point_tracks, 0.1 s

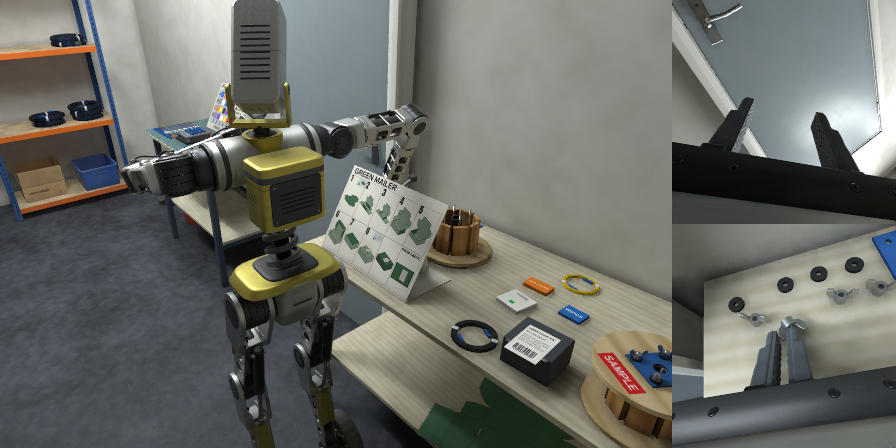R 311 -57 1838, 62 38 68, 58 36 -73, 9. L -218 -345 1597, 44 -42 79, -75 -66 7, 62. Base. Camera 1620, -2 -89 -46
0: (398.8, 195.4, 1.756)
1: (412.5, 207.2, 1.848)
2: (417.7, 209.7, 1.827)
10: (249.6, 130.3, 1.502)
11: (261.5, 113.0, 1.600)
12: (279.5, 128.8, 1.594)
base: (0.000, 0.000, 0.000)

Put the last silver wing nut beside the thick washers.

0: (398.8, 192.0, 1.750)
1: (412.8, 204.2, 1.842)
2: (417.6, 206.4, 1.823)
